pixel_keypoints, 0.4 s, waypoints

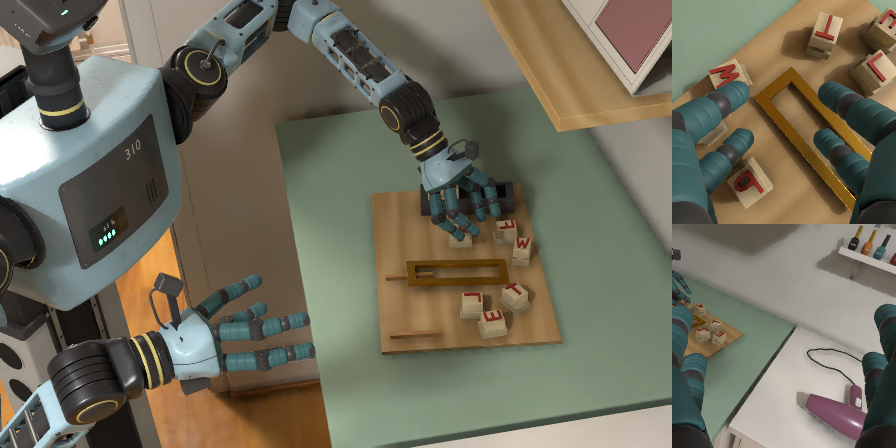R -68 104 1150, 88 -29 38, 45 27 -85, 112, tips 19 -66 131, 19 66 131, -19 66 131, -19 -66 131. L 231 -4 1673, 53 84 13, -65 51 -57, 43, tips 19 29 131, 19 -30 131, -19 -30 131, -19 30 131. Base. Camera 1141, -8 -79 -61

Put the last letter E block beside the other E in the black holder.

R341688500417606500464666500 L632470450634590439674573426t500500500i500500500m500500500r500500500 B500500500
